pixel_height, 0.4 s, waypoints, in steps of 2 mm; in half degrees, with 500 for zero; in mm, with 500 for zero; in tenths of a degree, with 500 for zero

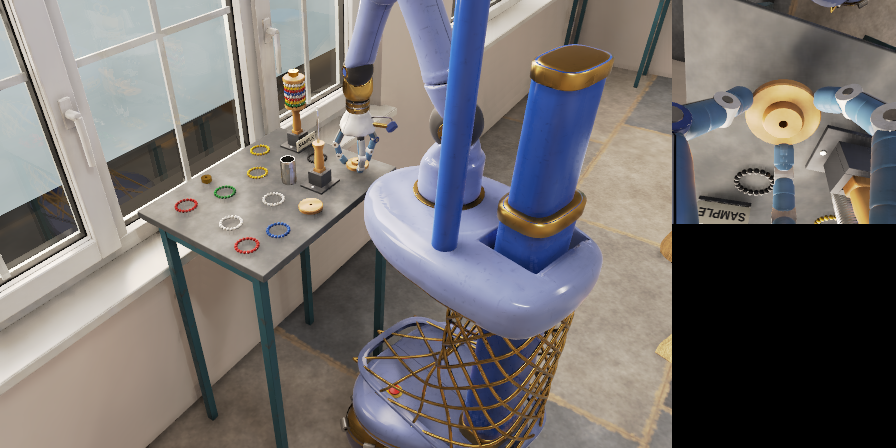R 40 770 1301, 0 100 0, -77 0 -64, 53, tips 0 -35 146, 29 17 146, -30 17 146. Base. Camera 1609, -1 60 80, 100 2 0

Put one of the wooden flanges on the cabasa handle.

R357112490500500500485t500512497i486492496m516491495
